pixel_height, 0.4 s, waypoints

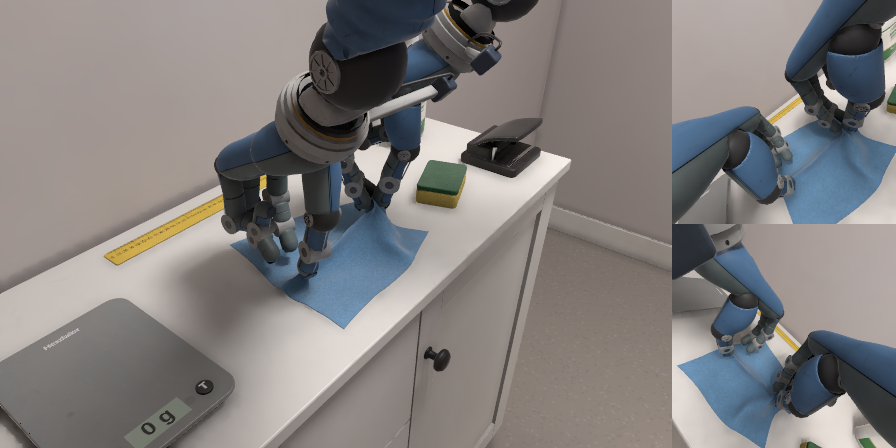R 48 408 714, 0 100 0, -94 1 35, 0, tips 27 61 199, 42 84 200, 12 83 200, -19 69 90. L -58 430 600, 1 100 -1, 68 -1 -73, 30, tips 26 -47 198, 42 -102 199, 11 -103 199, -18 -64 106. Camera 472, 0 55 84, 100 1 0

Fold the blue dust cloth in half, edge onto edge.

R371196050500503500500t502525491i497490496m498489495r500499500 L292249042500501500499t500499500i500500500m500500500r500500500
